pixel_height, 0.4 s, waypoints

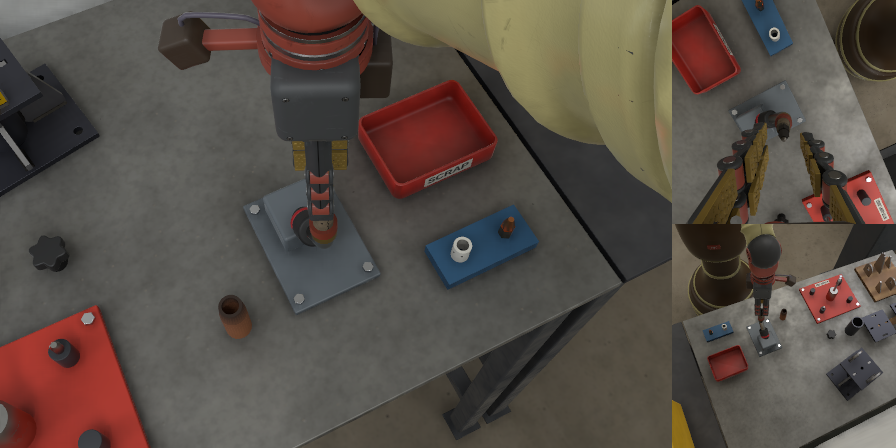R -19 509 290, -1 100 0, 2 0 -100, 36. Camera 714, -1 90 44, 100 1 0

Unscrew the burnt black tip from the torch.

R321197169500510499500
